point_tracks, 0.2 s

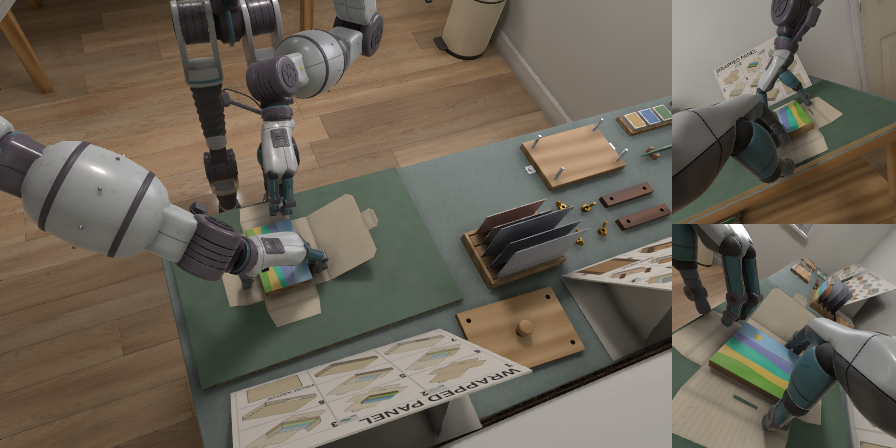R -109 97 987, -5 50 86, 93 -29 22, 119, tips 22 -13 151, 30 130 153, 6 130 154. L -134 -51 1058, -11 76 64, -35 -63 69, 31, tips 21 -33 153, 30 -83 155, 6 -84 154. Base. Camera 940, 8 -50 -86
0: (277.7, 243.2, 0.883)
1: (247.2, 282.1, 0.972)
2: (313.4, 260.5, 1.002)
3: (0.022, -0.013, 0.151)
4: (0.030, 0.130, 0.153)
5: (0.006, 0.130, 0.154)
10: (274.8, 151.7, 0.982)
11: (269.8, 192.6, 1.075)
12: (276.0, 206.6, 1.040)
13: (0.021, -0.033, 0.153)
14: (0.030, -0.083, 0.155)
15: (0.006, -0.084, 0.154)
base: (0.000, 0.000, 0.000)

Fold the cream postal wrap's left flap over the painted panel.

0: (278.9, 247.3, 0.897)
1: (249.7, 283.6, 0.985)
2: (309.6, 265.0, 1.016)
3: (0.024, -0.009, 0.152)
4: (0.030, 0.129, 0.154)
5: (0.004, 0.129, 0.156)
10: (275.5, 155.0, 0.983)
11: (270.5, 195.5, 1.077)
12: (276.7, 209.6, 1.042)
13: (0.022, -0.033, 0.153)
14: (0.030, -0.084, 0.155)
15: (0.006, -0.083, 0.154)
